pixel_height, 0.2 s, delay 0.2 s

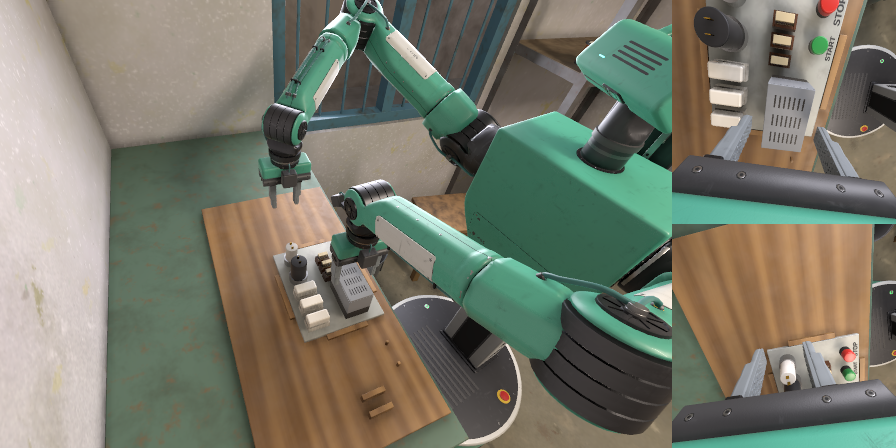R -67 573 626, 0 100 0, 93 0 37, 45. L 102 599 438, 0 100 0, 93 0 37, 76. Base. Camera 725, 8 71 70, 99 -11 0

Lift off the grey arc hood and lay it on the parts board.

R284200150500497500500 L352274120500497501500
